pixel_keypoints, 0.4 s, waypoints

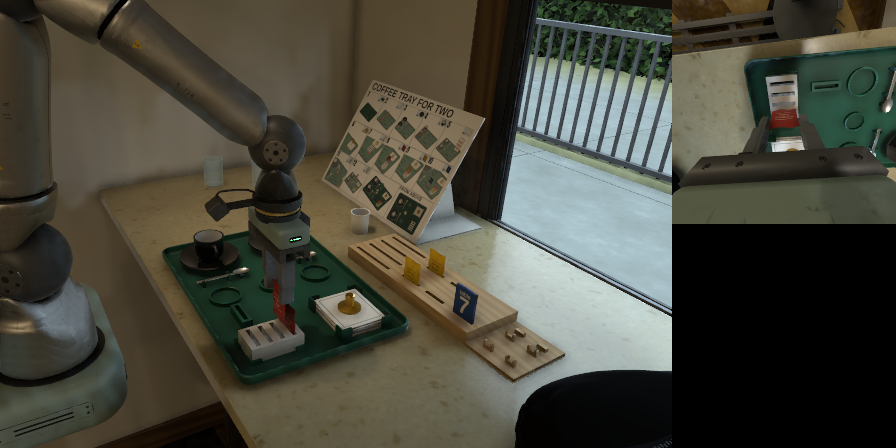R -86 95 856, -3 90 43, -51 -38 77, 41. Base. Camera 566, 3 -90 -43

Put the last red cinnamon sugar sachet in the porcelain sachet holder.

R440500508449619510434593505 B500500500
